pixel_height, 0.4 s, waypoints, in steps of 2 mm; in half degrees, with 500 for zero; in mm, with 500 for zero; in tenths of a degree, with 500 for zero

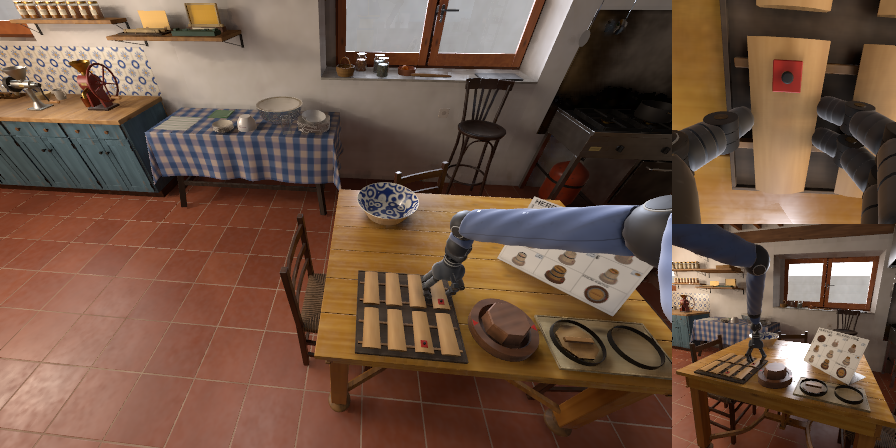R 397 916 630, -1 100 0, -100 -1 9, 52, tips 0 -38 176, 15 37 178, -15 37 178. Base. Camera 1744, 0 66 75, 100 0 0

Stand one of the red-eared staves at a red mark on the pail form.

R440287430500501500485t500509498i500492498m500493499 B500500500
